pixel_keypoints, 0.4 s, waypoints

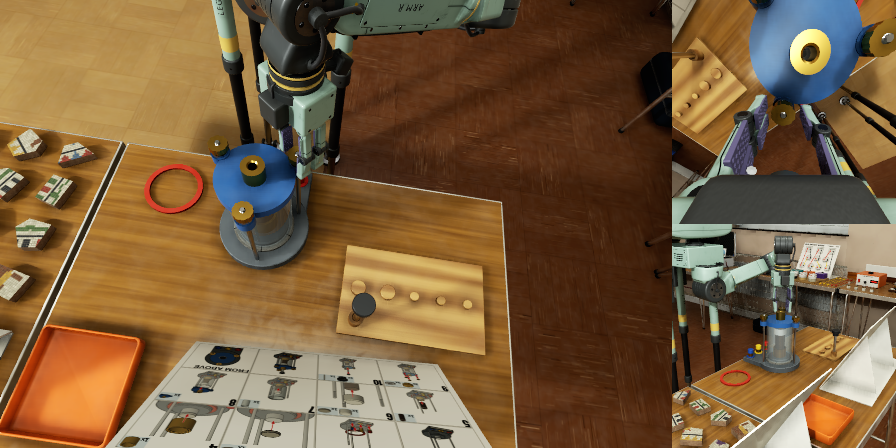R -57 -108 569, -8 43 90, -68 -68 26, 42. Base. Camera 1457, 8 -42 -90

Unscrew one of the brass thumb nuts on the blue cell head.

R461303500470404505452378495 B500500500
